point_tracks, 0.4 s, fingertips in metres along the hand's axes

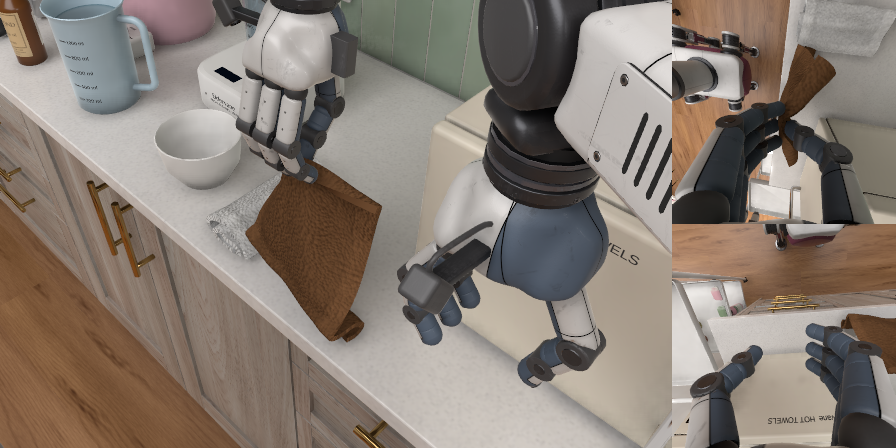R 108 78 443, 0 71 70, -72 -49 50, 50, tips 0 -35 144, 23 33 146, 0 33 146, -23 33 146. L -36 -66 600, -7 77 64, 66 -45 61, 3, tips 0 9 144, 23 -8 146, 0 -12 147, -23 -8 146. Camera 1460, 0 -71 -70
0: (526.7, 208.3, 0.359)
1: (533.7, 364.6, 0.425)
2: (449.4, 306.6, 0.460)
3 thumb: (0.000, -0.035, 0.144)
4 index: (0.023, 0.033, 0.146)
5 middle: (0.000, 0.033, 0.146)
6 ring: (-0.023, 0.033, 0.146)
10: (301.6, 30.7, 0.524)
11: (305.1, 148.2, 0.607)
12: (288.2, 157.4, 0.593)
13 thumb: (0.000, 0.009, 0.144)
14 index: (0.023, -0.008, 0.146)
15 middle: (0.000, -0.012, 0.147)
16 ring: (-0.023, -0.008, 0.146)

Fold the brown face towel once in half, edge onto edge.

0: (526.7, 208.0, 0.358)
1: (534.1, 364.8, 0.424)
2: (449.0, 306.2, 0.459)
10: (359.7, 36.9, 0.590)
11: (356.2, 141.7, 0.674)
12: (343.3, 149.4, 0.662)
13 thumb: (0.000, 0.010, 0.144)
14 index: (0.023, -0.009, 0.146)
15 middle: (0.000, -0.009, 0.146)
16 ring: (-0.023, -0.009, 0.146)
